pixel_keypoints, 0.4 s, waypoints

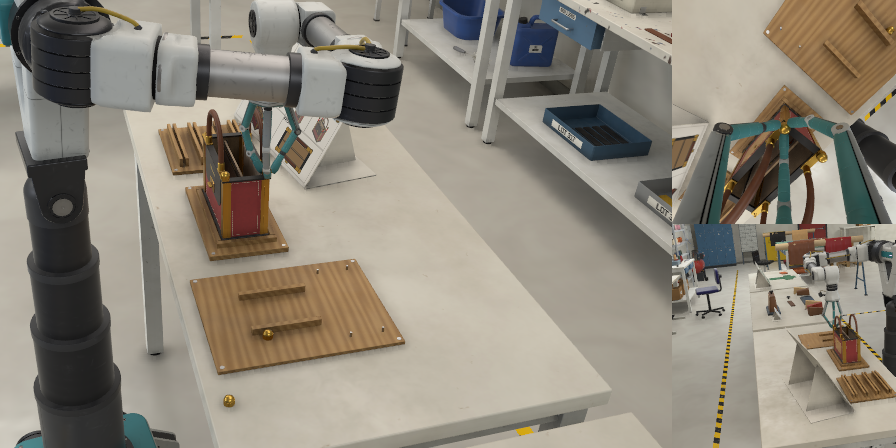R -133 -105 1573, -8 84 53, -87 20 -44, 13, tips 0 -12 198, 13 5 199, -11 7 199. Base. Camera 909, 8 -85 -53

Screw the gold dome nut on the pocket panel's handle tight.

R433332500441416499421418501t500497501i501501500m498502500 B500500500
